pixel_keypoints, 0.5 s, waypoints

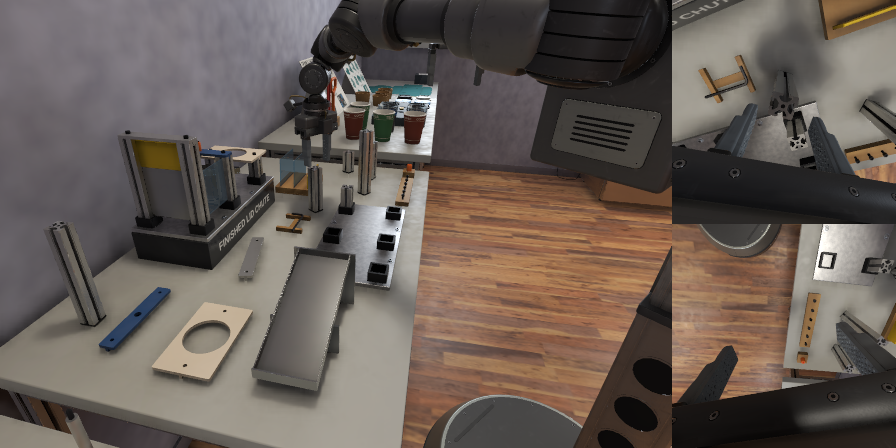R 294 -358 976, 0 88 47, -100 4 -8, 110. L -51 -176 1059, 0 88 47, 71 -33 62, 58. Base. Camera 1301, 1 -88 -47

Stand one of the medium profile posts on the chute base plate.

R624205500 L477335503490397504466407502
